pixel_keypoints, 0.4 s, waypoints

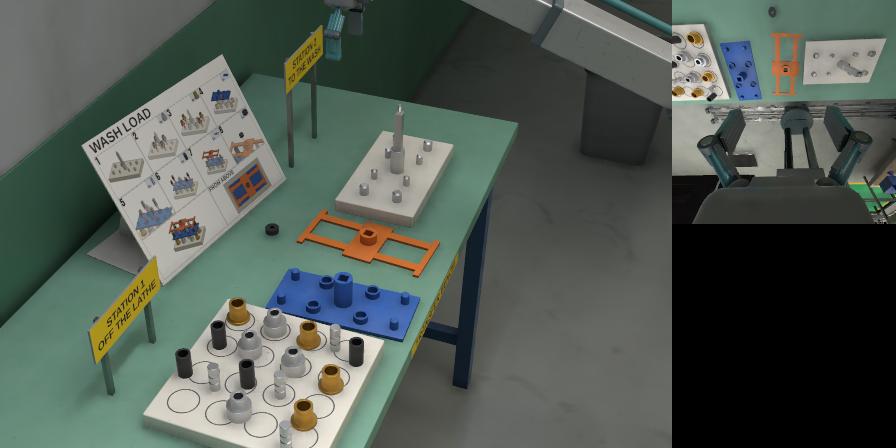R 15 -310 1686, 0 81 59, 36 -55 75, 96. Base. Camera 1138, 0 -81 -59

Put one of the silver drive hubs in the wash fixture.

R507142499495256499519216499 B500590515
